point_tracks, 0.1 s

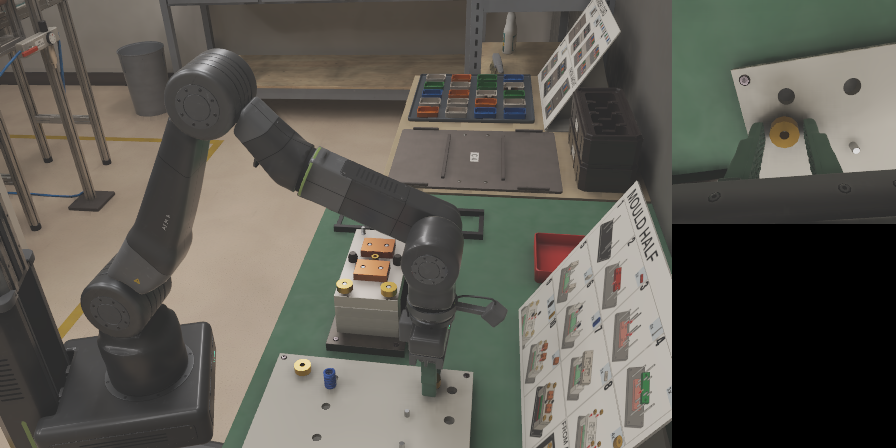R 143 230 993, 7 85 53, -27 53 -81, 36. Camera 742, -7 -85 -53
0: (431.1, 314.4, 0.930)
1: (433.4, 363.5, 1.016)
2: (427.6, 390.0, 0.971)

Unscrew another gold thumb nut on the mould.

0: (428.2, 296.9, 0.918)
1: (437.4, 349.8, 1.000)
2: (418.6, 372.4, 0.963)
